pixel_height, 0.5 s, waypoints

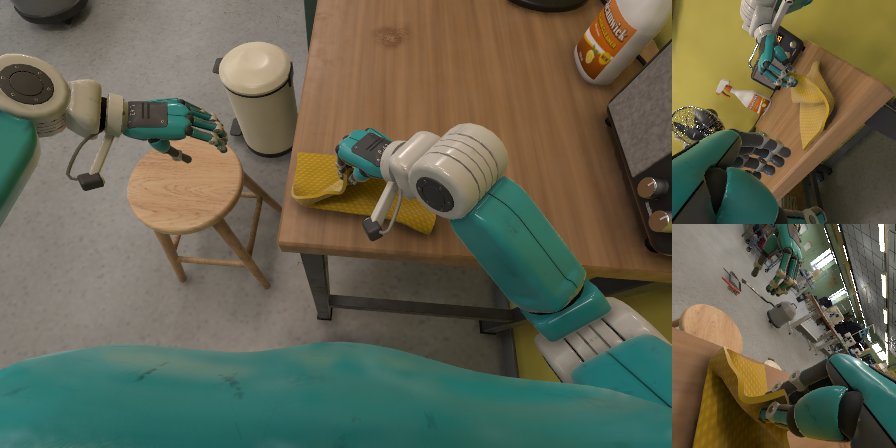R 15 349 226, -17 97 19, -69 -25 68, 0, tips 9 24 83, 13 34 83, 2 32 84, -8 28 81, -18 30 72. L -169 345 258, 29 95 14, -94 31 -15, 42, tips 10 -5 82, 14 -57 82, 3 -57 83, -8 -57 80, -18 -58 72. Camera 414, 0 91 41, 100 0 0

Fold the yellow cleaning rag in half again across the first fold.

R328150049470503473501t505532482i499484492m503489493r500500500l500500500 L202151069500500500499t500501500i501501501m500500500
